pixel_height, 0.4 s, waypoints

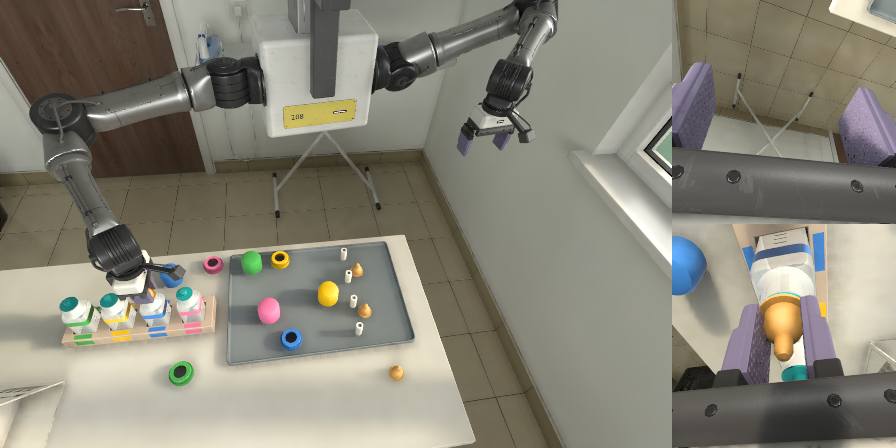R -401 791 454, 0 100 0, 14 0 -99, 26. L 395 571 771, 0 100 0, -96 0 -28, 94. Base. Camera 940, 4 76 65, 100 -5 0

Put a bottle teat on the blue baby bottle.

R144292149500500500514 L480144370 B500500500
